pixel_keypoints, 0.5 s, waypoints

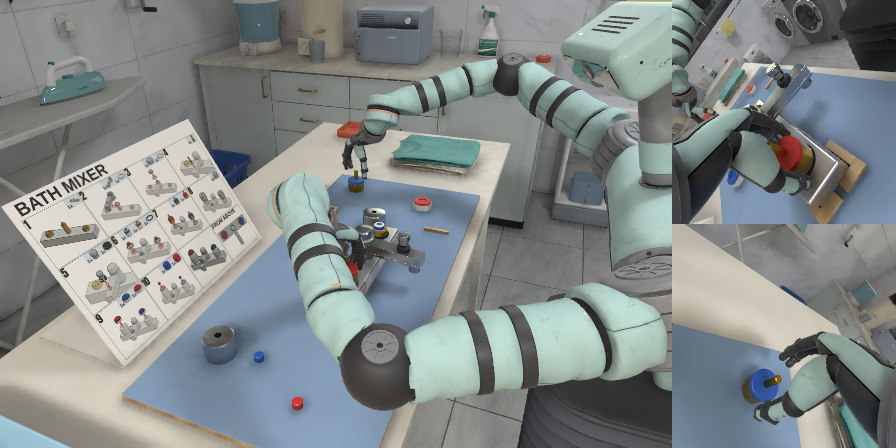R 52 -139 1283, 3 87 50, -50 -42 76, 61, tips 12 2 105, 20 76 106, 6 76 105. L 17 85 886, 3 87 50, -59 42 -69, 51, tips 13 -8 105, 21 -72 105, 4 -71 106. Base. Camera 587, -3 -87 -50

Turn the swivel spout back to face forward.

R519351500529427498510409502t500500500i500500500m500500500 L507466490496571488521542493t500501500i499500500m501499500 B500500500
